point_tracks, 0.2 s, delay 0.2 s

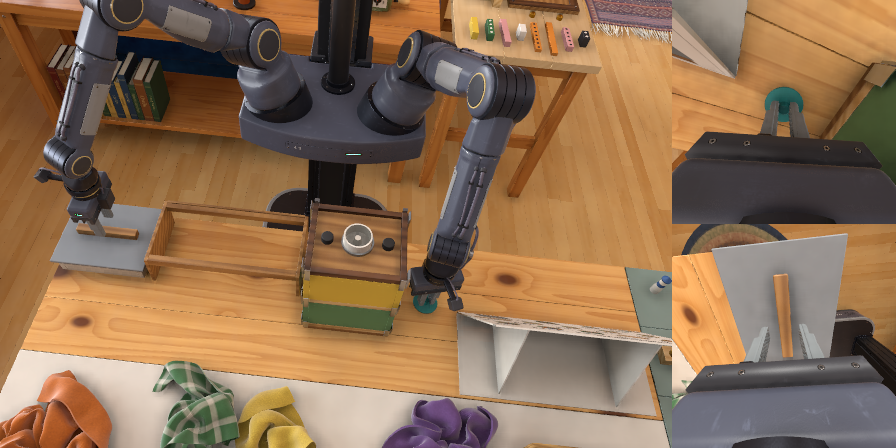R -530 -4 1212, -6 57 82, 9 -81 57, 42. L 211 175 1236, -6 57 82, -98 11 -15, 15. Camera 1122, 6 -57 -82
0: (85.5, 188.6, 1.114)
1: (97.9, 232.6, 1.195)
2: (107.2, 210.6, 1.230)
10: (436.6, 272.5, 1.138)
11: (418.4, 299.0, 1.233)
12: (432.6, 297.1, 1.238)

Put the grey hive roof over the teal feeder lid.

0: (85.4, 188.8, 1.114)
1: (97.9, 232.7, 1.195)
2: (107.2, 210.7, 1.230)
10: (440.5, 261.7, 1.102)
11: (422.8, 289.6, 1.198)
12: (434.7, 288.1, 1.202)
